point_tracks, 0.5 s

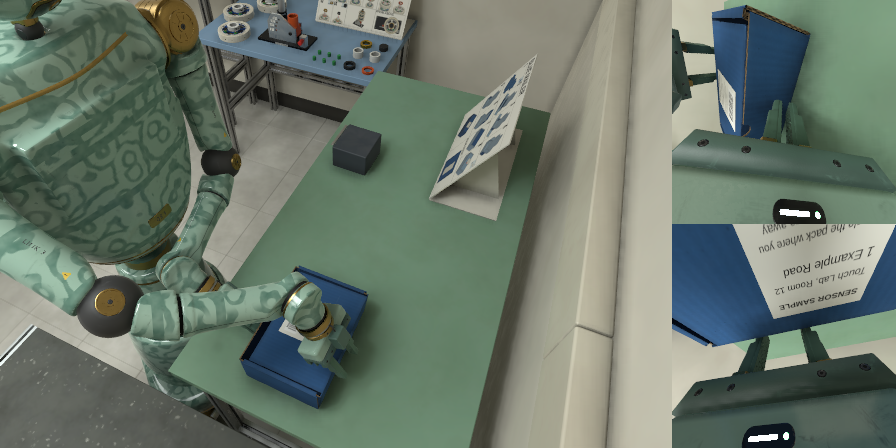R 21 277 892, 44 70 56, 42 -71 56, 44. L -179 232 981, 74 63 23, -52 33 79, 8. Base. Camera 1726, -1 -62 -78
0: (318.1, 325.9, 0.825)
1: (338.8, 374.0, 0.874)
2: (351.6, 346.0, 0.910)
10: (211.0, 295.4, 0.953)
11: (252.3, 328.0, 0.992)
12: (257.0, 326.2, 0.970)
base: (0.000, 0.000, 0.000)

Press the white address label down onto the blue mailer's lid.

0: (312.8, 323.7, 0.828)
1: (333.7, 371.8, 0.877)
2: (346.6, 343.9, 0.913)
10: (211.0, 295.4, 0.953)
11: (252.2, 328.0, 0.993)
12: (257.1, 326.2, 0.970)
